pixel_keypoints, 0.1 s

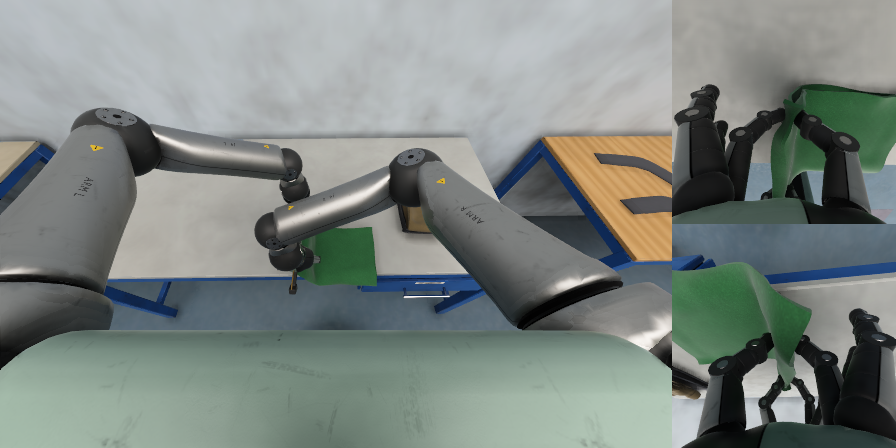R -105 119 731, 3 22 97, -100 1 2, 3, tips 0 -18 144, 23 78 145, 0 2 145, -23 87 141. L -106 -2 806, 2 41 91, 100 0 -2, 4, tips 0 18 144, 23 -78 145, 0 -4 146, -23 -77 145. Base. Head 0 58. Camera 1563, 0 -53 -85

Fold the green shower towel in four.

R463548489471551491468552490t500528485i500500500m500462469r500502499 L468472490474496492471496492t500473487i500500500m500539468r500500500 B500500500
